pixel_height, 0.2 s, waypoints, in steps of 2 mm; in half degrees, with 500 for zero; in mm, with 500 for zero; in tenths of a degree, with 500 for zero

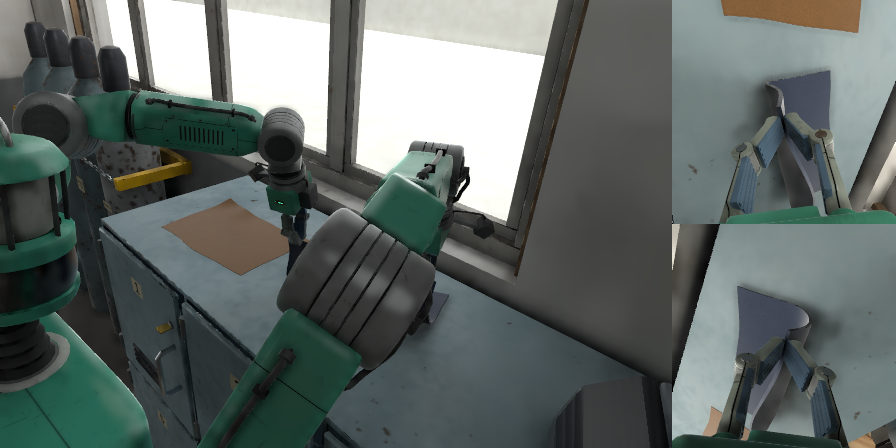R 171 455 680, 11 97 21, -42 24 -88, 3. L -56 455 793, 10 97 22, 42 -24 87, 4. Base. Camera 1649, 2 47 88, 100 -4 0

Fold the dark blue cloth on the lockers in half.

R425273597500500500497 L296235597500500500496 B500500500
